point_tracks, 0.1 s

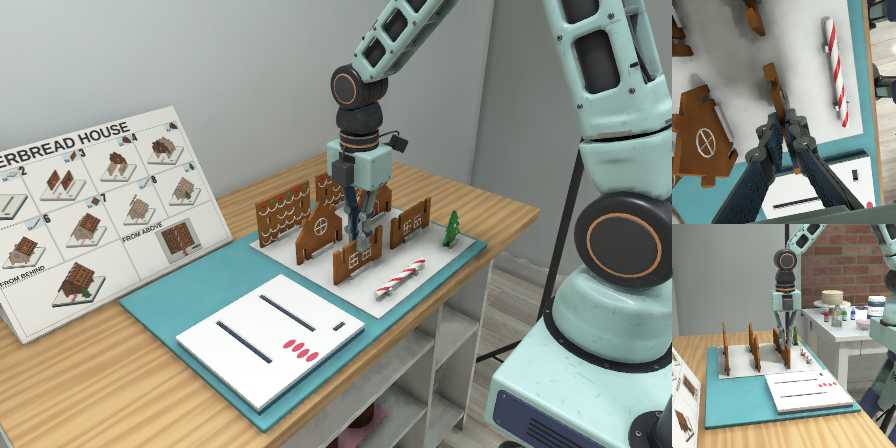R 41 27 913, 2 86 51, 73 34 -59, 6. Base. Camera 579, -2 -86 -51
0: (358.1, 178.2, 0.851)
1: (352.6, 235.7, 0.920)
2: (363.3, 240.8, 0.905)
base: (0.000, 0.000, 0.000)

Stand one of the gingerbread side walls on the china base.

0: (357.9, 169.4, 0.843)
1: (353.5, 228.6, 0.910)
2: (362.0, 232.5, 0.898)
